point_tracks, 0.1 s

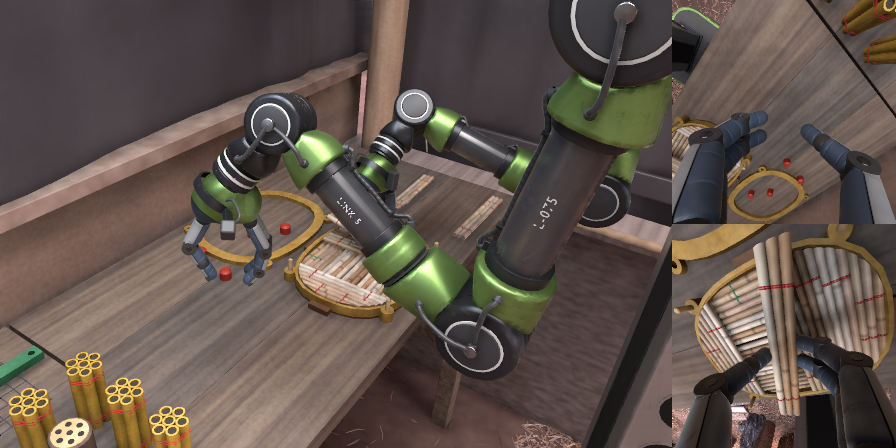R 58 16 1125, -13 91 39, 72 -18 67, 24, tips 0 -21 145, 12 20 146, -12 20 147. L -149 65 842, -5 85 53, -100 0 -10, 36, tips 0 27 145, 12 -26 147, -12 -26 146. Base. Camera 675, 5 -85 -53
0: (376.3, 171.1, 1.078)
1: (357.9, 233.5, 1.110)
2: (374.0, 229.0, 1.140)
3: (0.000, -0.021, 0.145)
4: (0.012, 0.020, 0.146)
5: (-0.012, 0.020, 0.147)
10: (225.6, 195.1, 0.779)
11: (209.0, 269.4, 0.840)
12: (249.2, 269.2, 0.845)
13: (0.000, 0.027, 0.145)
14: (0.012, -0.026, 0.147)
15: (-0.012, -0.026, 0.146)
base: (0.000, 0.000, 0.000)

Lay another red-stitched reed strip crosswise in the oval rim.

0: (369.2, 181.3, 1.046)
1: (353.4, 245.4, 1.078)
2: (362.2, 241.5, 1.101)
3: (0.000, -0.019, 0.145)
4: (0.012, 0.018, 0.146)
5: (-0.012, 0.019, 0.146)
10: (225.6, 195.1, 0.779)
11: (208.8, 269.4, 0.839)
12: (249.3, 269.3, 0.845)
13: (0.000, 0.026, 0.145)
15: (-0.012, -0.027, 0.147)
